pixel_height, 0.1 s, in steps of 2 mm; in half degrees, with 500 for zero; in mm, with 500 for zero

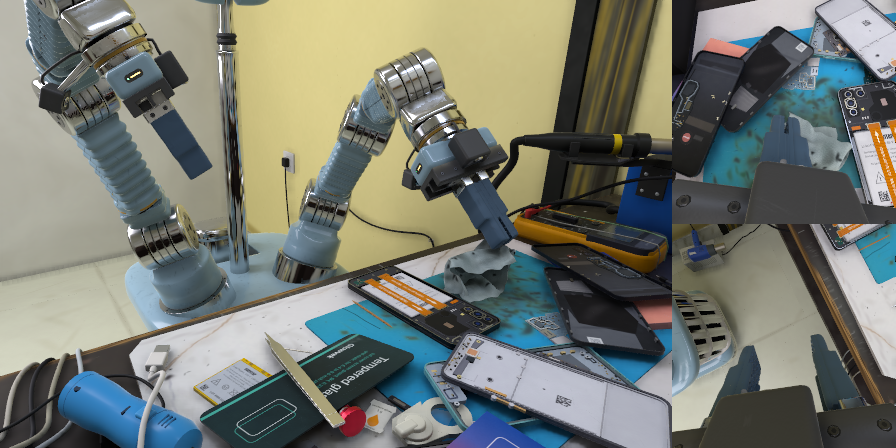R -163 132 556, 49 87 7, 31 -10 -94, 50. L 189 198 508, 42 68 -60, -90 23 -37, 2. Camera 1031, 1 35 94, 100 -2 0

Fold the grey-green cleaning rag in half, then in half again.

R194160449 L513238410496493513498
